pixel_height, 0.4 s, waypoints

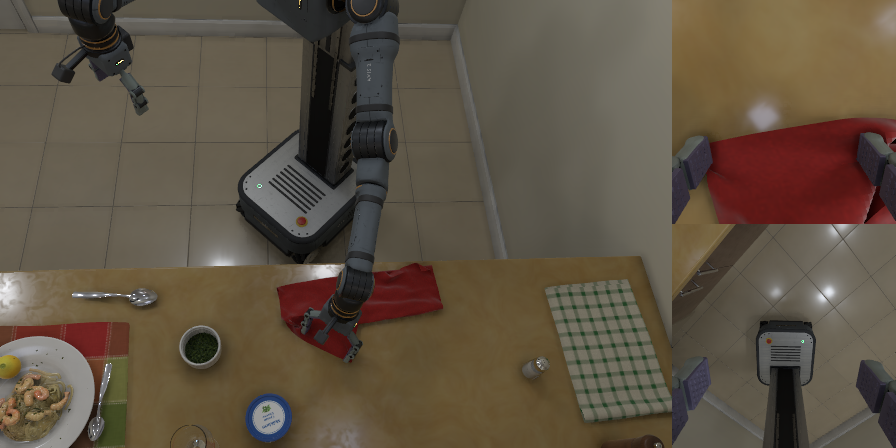R -342 889 719, 0 100 0, -75 0 66, 106. L 84 1290 342, -20 93 -32, -83 0 55, 106. Camera 1295, 7 89 45, 100 -8 0

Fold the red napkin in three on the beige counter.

R121094406500500500501 L327340036499500500499
